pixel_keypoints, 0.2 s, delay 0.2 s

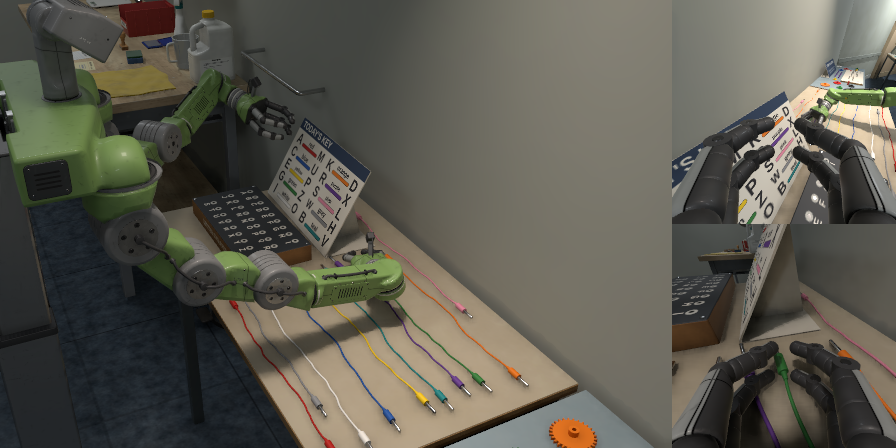R 60 93 1926, -21 -13 97, 97 -10 20, 11, tips 18 -13 147, 18 14 147, -18 15 147, -18 -19 148. L -138 -258 2013, 81 51 -29, -53 41 -74, 21, tips 18 18 147, 18 -18 147, -18 -18 147, -18 18 146. Base. Camera 1051, 1 -87 -49

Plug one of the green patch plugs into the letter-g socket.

R534567501518555501526553500t500510500i500492500m500492500r500508499 L414325500445358502452353499t500500499i500500500m500500500r500500501 B500500500
